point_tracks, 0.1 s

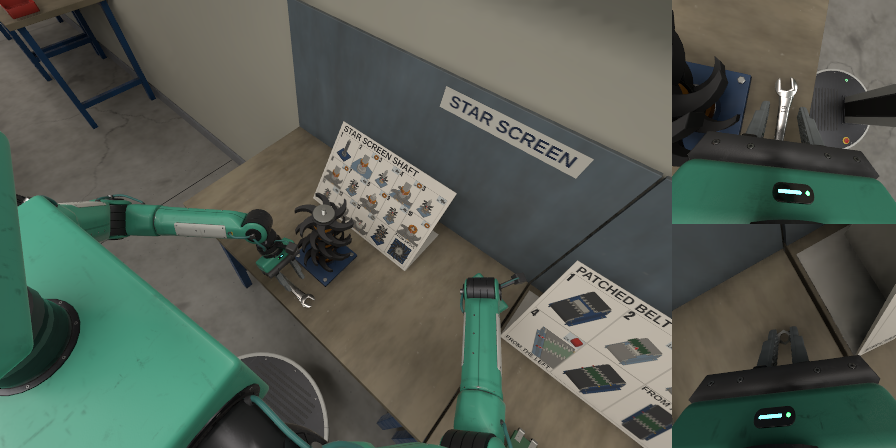R 460 215 975, 49 24 84, 47 74 -49, 18. L -122 166 956, 39 77 51, -66 62 -42, 42. Base. Camera 956, 2 -55 -83
0: (485.0, 293.1, 0.875)
1: (485.0, 290.0, 0.984)
2: (493.9, 300.8, 0.966)
10: (272.9, 250.0, 0.895)
11: (285.4, 287.3, 0.943)
12: (300.5, 272.7, 0.969)
base: (0.000, 0.000, 0.000)

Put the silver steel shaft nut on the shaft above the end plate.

0: (481.2, 288.3, 0.848)
1: (481.6, 286.0, 0.956)
2: (486.9, 291.4, 0.947)
10: (272.8, 250.1, 0.895)
11: (285.2, 287.4, 0.942)
12: (300.4, 272.7, 0.968)
